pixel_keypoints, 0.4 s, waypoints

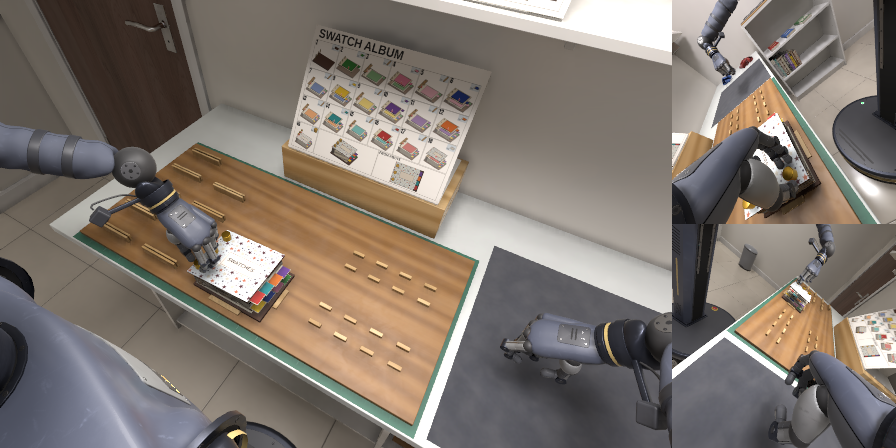R 327 244 641, -4 65 76, -88 -39 29, 17, tips 17 24 107, 17 69 107, 6 43 74, -10 40 66, -21 39 60. L -288 77 787, -4 65 76, -87 -39 29, 23, tips 15 -28 124, 23 -66 125, 6 -66 125, -10 -41 66, -22 -40 59. Base. Camera 748, 3 -65 -76

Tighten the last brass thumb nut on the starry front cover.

R724667500703721499678703501t500499500i500500500m500500499r500500499l500500499 L347498499351555489373554509t500499500i500500500m500500500r500500499l501501500 B500500500
